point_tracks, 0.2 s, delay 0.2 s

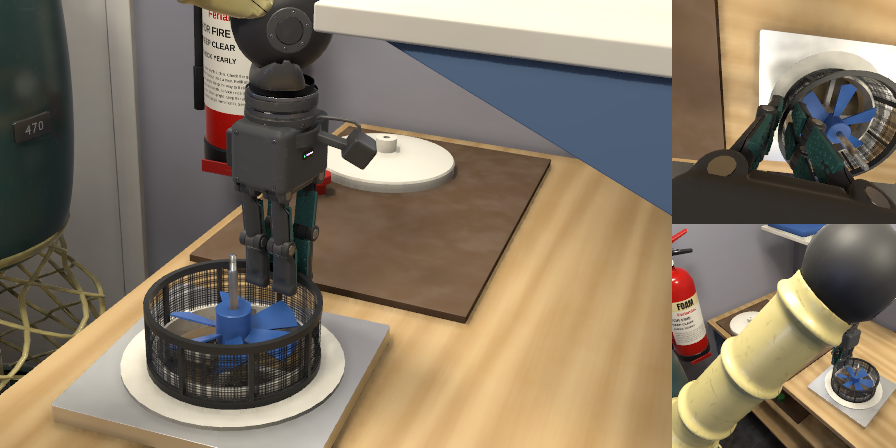R -53 39 863, -4 91 42, -49 35 -80, 15. Camera 1242, 4 -91 -42
0: (280.0, 143.9, 0.813)
1: (288.4, 257.8, 0.877)
2: (268.0, 272.2, 0.848)

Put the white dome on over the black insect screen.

0: (279.0, 135.2, 0.809)
1: (293.9, 246.1, 0.881)
2: (262.4, 268.3, 0.838)
